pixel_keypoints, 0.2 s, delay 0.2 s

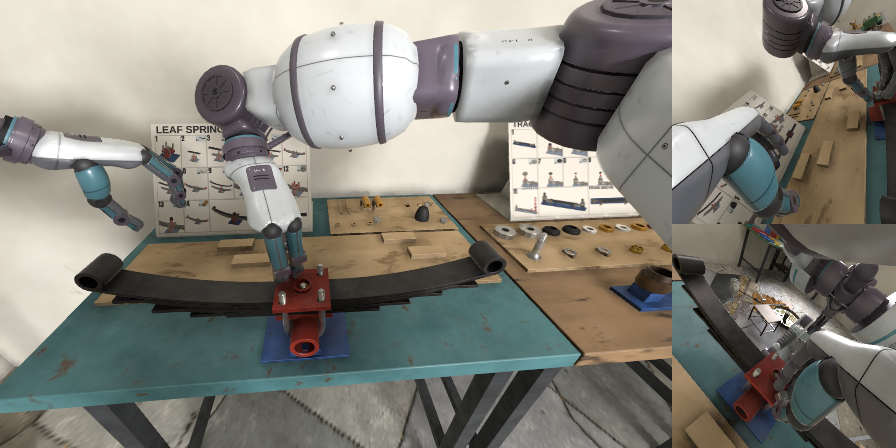R -83 65 416, 1 85 53, 38 49 -79, 12, tips 21 38 153, 33 72 155, 9 69 155. L -335 -28 481, 19 73 66, -69 57 -45, 57, tips 21 -19 153, 30 -97 155, 6 -96 155. Base. Head -4 31. Camera 394, 0 -86 -52

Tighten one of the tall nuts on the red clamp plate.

R439458502452553487444565511t502519495i499490497m499492495 L271388499301493502339461497t500500500i500500500m500500500 B500500500
